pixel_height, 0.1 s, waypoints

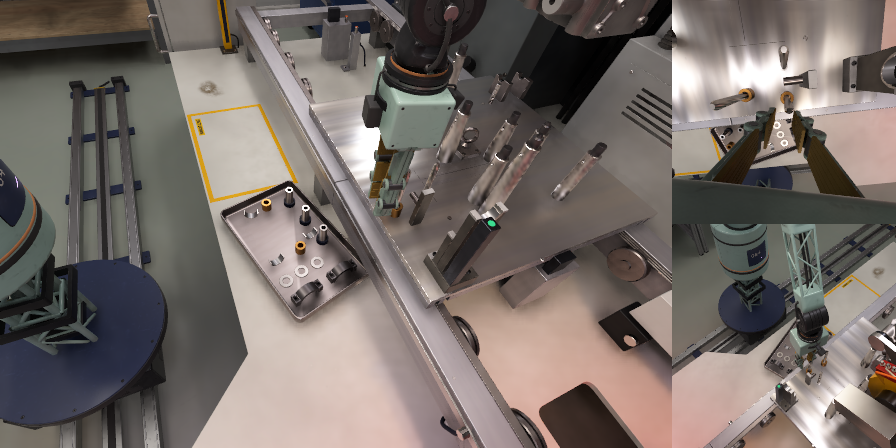R 131 473 440, 1 100 0, 15 0 -99, 34. Base. Camera 727, 7 79 61, 100 -9 0

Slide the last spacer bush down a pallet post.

R363189268500501501503 B500500500
